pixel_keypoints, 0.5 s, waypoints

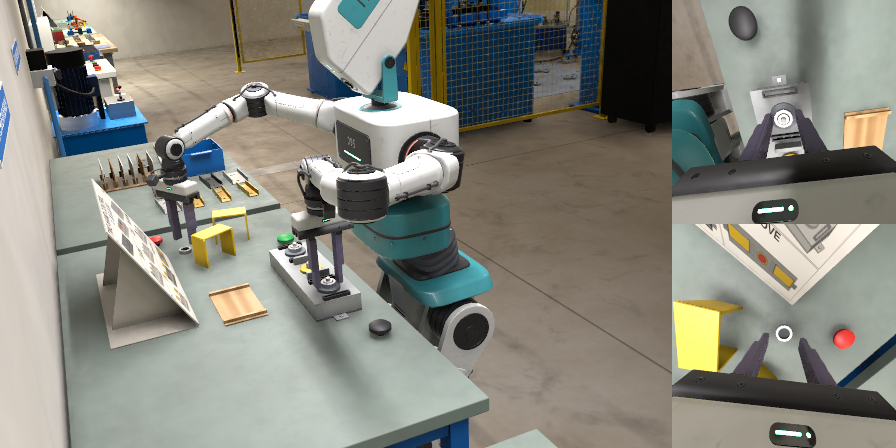R -423 37 1930, 8 93 37, -79 -17 59, 56. L -18 124 1555, 8 93 37, -92 21 -33, 43. Base. Camera 1606, -8 -93 -37

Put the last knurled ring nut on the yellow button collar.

R342474502354536507345531497 L490489482479573473513555488 B500500500
